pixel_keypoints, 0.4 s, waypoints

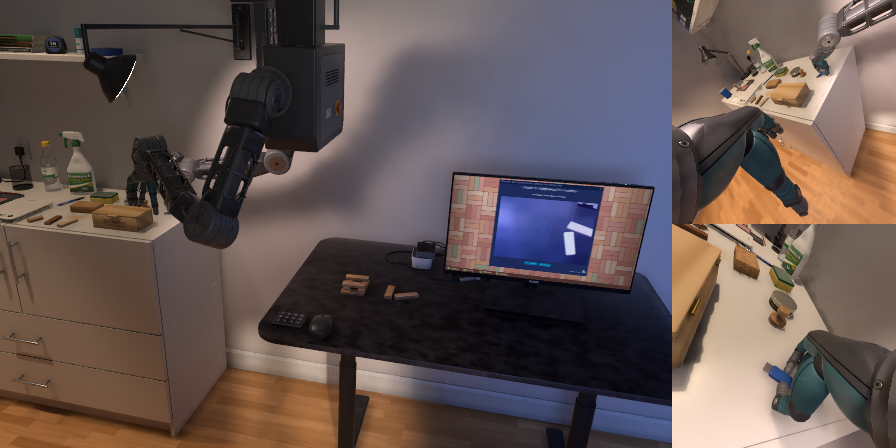R -640 -40 2110, -2 93 36, -72 -26 64, 5, tips 18 32 106, 18 60 107, 7 44 70, -10 40 61. L -563 -54 1600, -2 93 36, 66 28 -70, 96, tips 15 12 123, 21 -106 124, 4 -106 125, -13 -107 122. Base. Camera 820, 2 -94 -35

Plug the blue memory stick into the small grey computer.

R335439499339484501337482498t500505497i501493497m500500496r500501496 L309415501321480501305465501 B500500500
